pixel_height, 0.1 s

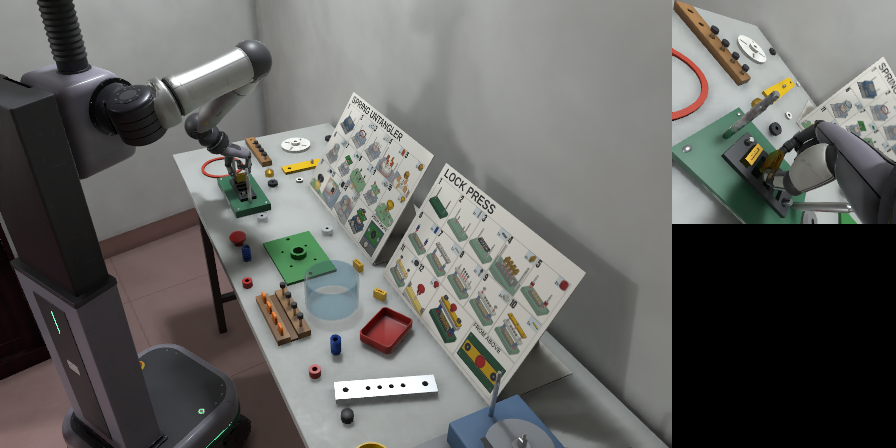R -284 820 1446, 0 100 0, 91 0 41, 13, tips 13 21 105, 12 57 106, 5 38 53, -8 36 47. Base. Camera 887, -1 57 82, 100 2 0

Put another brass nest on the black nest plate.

R239175065500500500487t501510498i501490498m500500500r500500500 B500500500
